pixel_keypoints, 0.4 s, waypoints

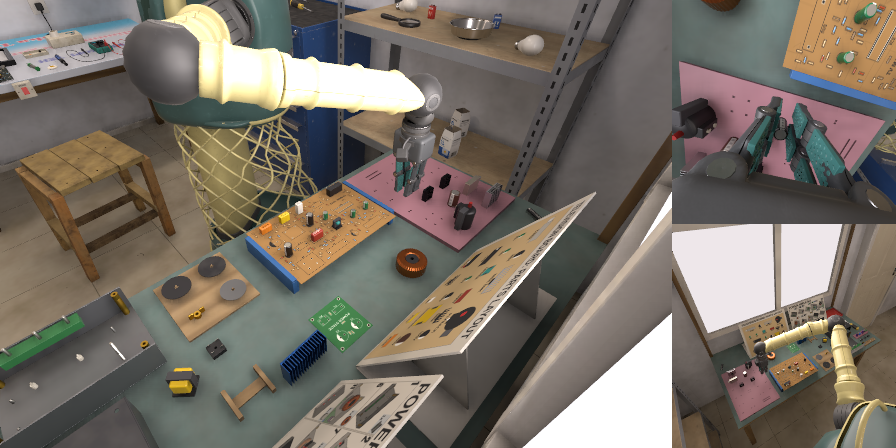R 180 -100 909, 1 73 68, -68 -49 54, 17. Base. Camera 629, 0 -74 -68

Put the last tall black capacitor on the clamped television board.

R534409419535477428526469425 B500500500
